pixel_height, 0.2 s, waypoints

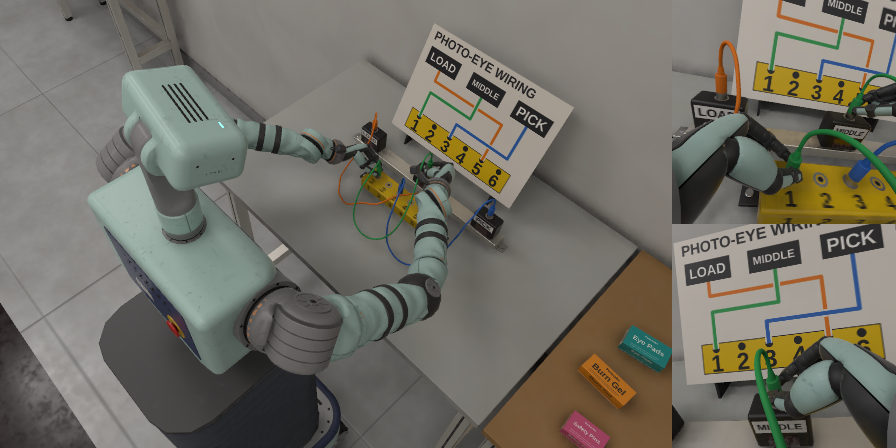R 247 1112 936, -34 56 76, 89 -6 44, 2, tips 14 29 104, 13 51 106, 6 38 52. L 113 1156 959, 69 56 -46, -50 -8 -86, 2, tips 12 -28 104, 14 -49 105, 6 -38 53. Base. Camera 1212, 0 83 56, 100 0 0

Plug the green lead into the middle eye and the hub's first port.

R431166105500500500501t500498500i500500500m500500500 L375167060500500500509t501509500i499489500m499501507 B500500500
